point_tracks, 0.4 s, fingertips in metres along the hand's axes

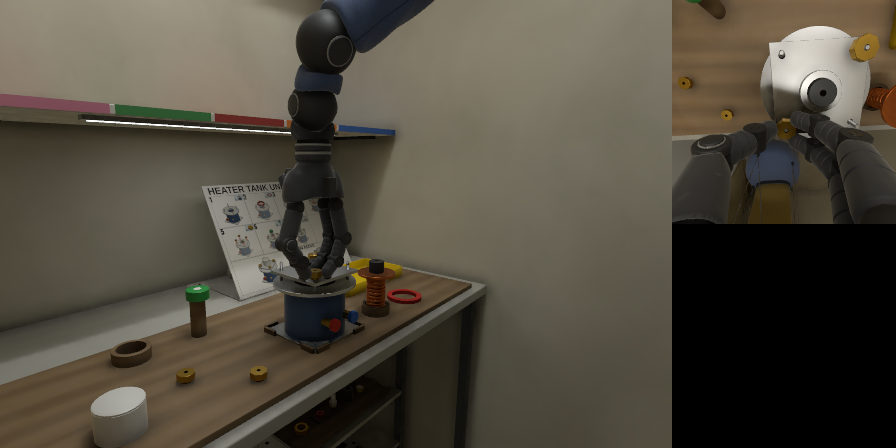R -38 73 676, 0 99 17, 75 -11 66, 13, tips 0 -19 176, 15 17 178, -15 17 178. Base. Camera 344, 1 -99 -17
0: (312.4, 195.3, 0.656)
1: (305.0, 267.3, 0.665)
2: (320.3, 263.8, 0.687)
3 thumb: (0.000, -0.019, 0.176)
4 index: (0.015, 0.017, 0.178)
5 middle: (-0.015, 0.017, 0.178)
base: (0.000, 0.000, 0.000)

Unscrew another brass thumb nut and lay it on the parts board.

0: (314.0, 195.0, 0.656)
1: (313.6, 266.8, 0.666)
2: (314.9, 263.6, 0.686)
3 thumb: (0.000, -0.007, 0.172)
4 index: (0.015, 0.009, 0.175)
5 middle: (-0.015, 0.009, 0.175)
